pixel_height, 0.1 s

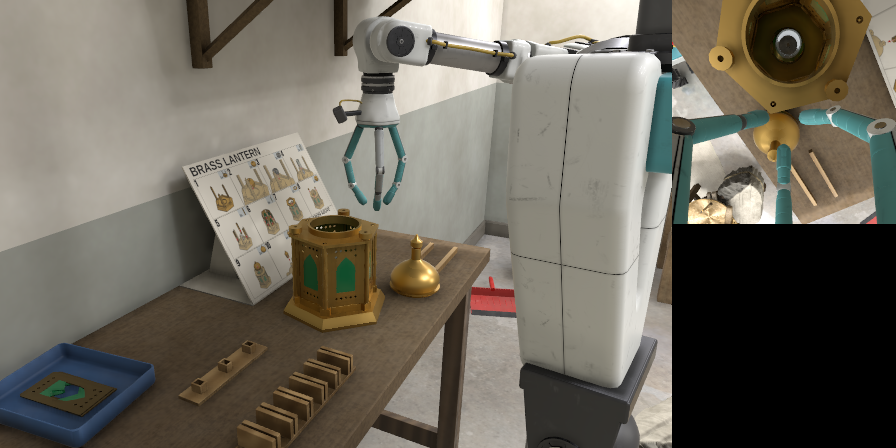R 74 307 998, 0 100 0, -3 0 100, 36, tips 0 -24 199, 21 12 199, -21 12 199. Base. Camera 511, 0 33 94, 100 1 0

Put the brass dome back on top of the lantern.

R402208180500500499501t500500500i500500500m500500500 B500500500
